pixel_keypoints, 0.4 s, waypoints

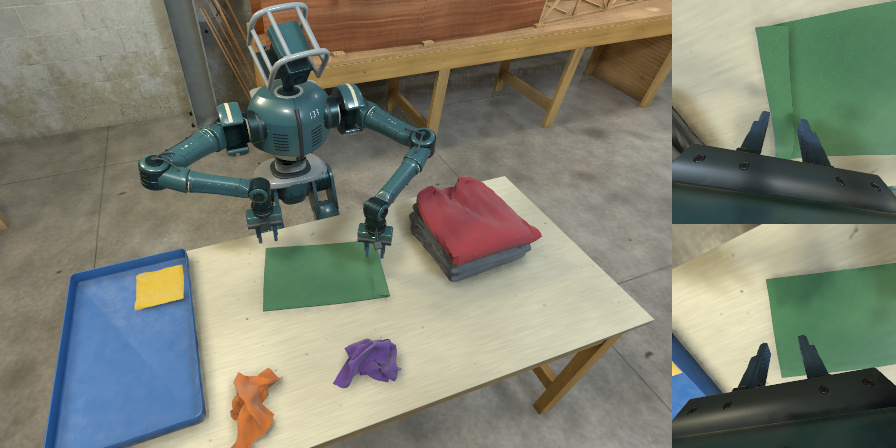R -229 47 1361, 0 71 70, 98 -15 15, 40. L 134 102 1396, 5 71 70, -98 -11 19, 40. Base. Camera 1938, 0 -71 -70

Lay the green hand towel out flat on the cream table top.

R416491495412531497430528494 L535517524526554518543551527 B500500500
